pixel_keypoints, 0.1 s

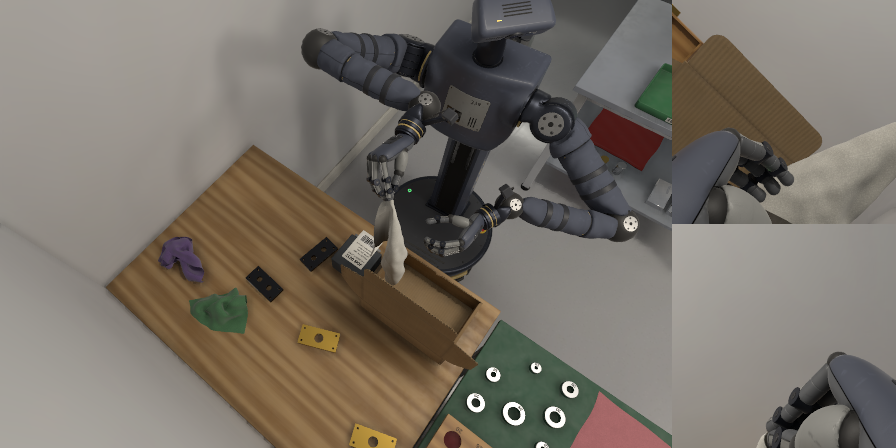R 116 -64 986, -2 99 16, -85 6 -52, 0, tips 14 42 125, 20 50 125, 4 47 126, -13 47 121, -27 49 110. L 243 19 1155, -98 -10 20, 17 -89 43, 40, tips 15 -19 124, 21 -74 126, 4 -74 125, -12 -74 122, -28 -77 109. Base. Camera 1386, -5 -44 -89

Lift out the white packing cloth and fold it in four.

R554372500557455501547456498t503518493i499488496m501495497r500500500l500500500 L641516500t500500500m500500500l500500500
